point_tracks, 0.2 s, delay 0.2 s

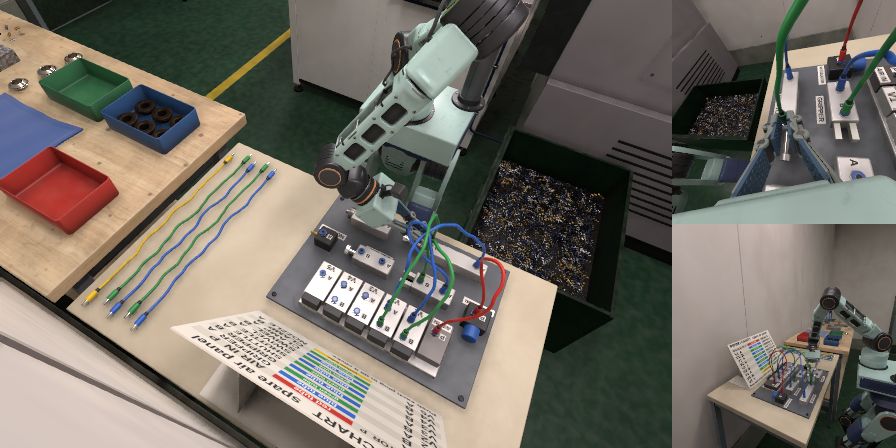R 203 29 868, 75 51 42, -24 80 -55, 11. Base. Camera 1651, 4 -57 -82
0: (387.5, 207.9, 0.818)
1: (424.7, 230.1, 0.876)
2: (423.2, 241.1, 0.860)
base: (0.000, 0.000, 0.000)

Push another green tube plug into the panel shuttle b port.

0: (387.1, 208.2, 0.817)
1: (424.3, 228.1, 0.880)
2: (422.1, 243.9, 0.857)
